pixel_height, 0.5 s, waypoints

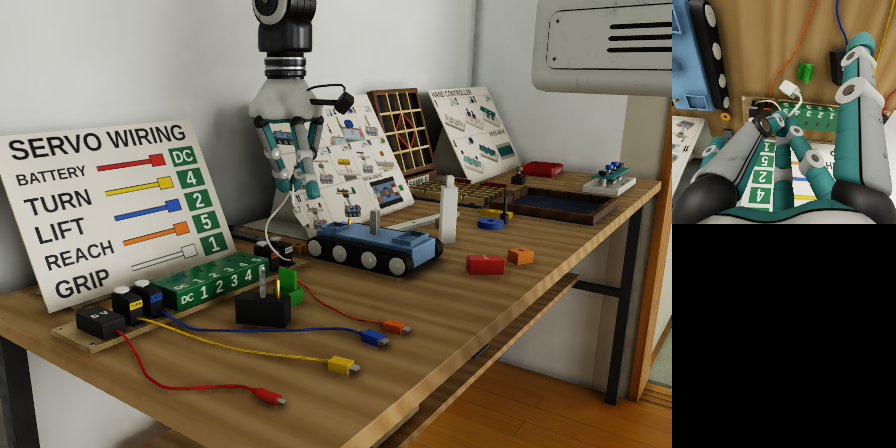R -73 170 893, 0 100 0, -99 0 -11, 0, tips 0 -9 150, 98 -32 141, 5 3 150, -6 5 151, -89 -29 145. Base. Camera 342, 0 26 97, 100 0 0

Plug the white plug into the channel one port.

R333190154500442499500t500516491i501500499m490491494r510489493l500500500 B500500500
